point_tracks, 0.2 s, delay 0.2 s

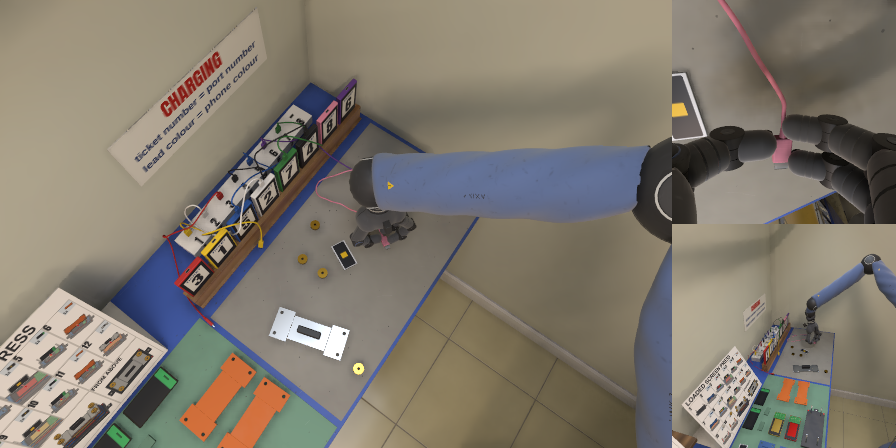R 117 34 1069, 15 44 88, 93 -37 2, 6, tips 0 -18 159, 15 8 161, -15 14 159. Base. Camera 1880, 1 -35 -94
0: (379.6, 214.2, 0.963)
1: (377.8, 238.8, 1.069)
2: (387.8, 234.9, 1.070)
3: (0.000, -0.018, 0.159)
4: (0.015, 0.008, 0.161)
5: (-0.015, 0.014, 0.159)
base: (0.000, 0.000, 0.000)

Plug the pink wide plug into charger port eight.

0: (380.9, 205.4, 0.939)
1: (377.7, 229.7, 1.047)
2: (385.4, 226.5, 1.048)
3: (0.000, -0.014, 0.157)
4: (0.015, 0.004, 0.158)
5: (-0.015, 0.013, 0.159)
